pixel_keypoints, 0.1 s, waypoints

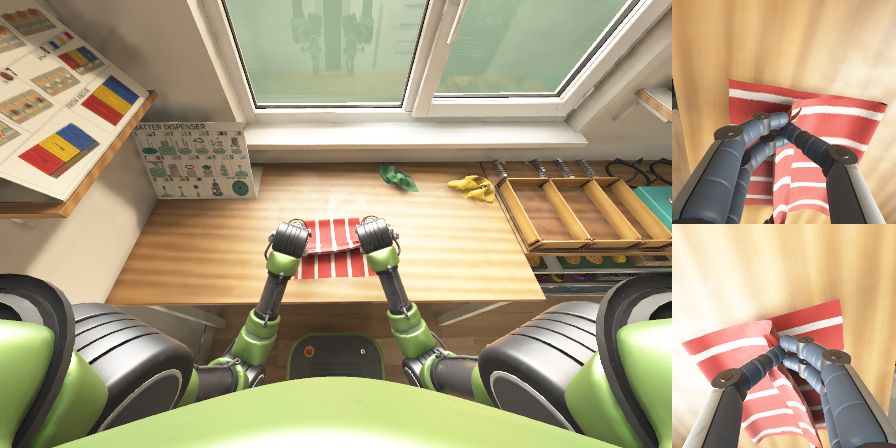R 105 79 780, 1 50 87, -14 86 -49, 0, tips 0 -6 145, 12 4 146, -12 5 147. L -116 89 772, 0 50 87, -10 -86 50, 0, tips 0 5 142, 12 -4 144, -12 2 144. Base. Head 0 58. Camera 1549, 0 -53 -85

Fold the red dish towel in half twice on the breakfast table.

R533519502529537503529544504t500529481i500477487m500476487 L461524503466541505466549505t500477485i500518491m500516490 B500500500 E501500
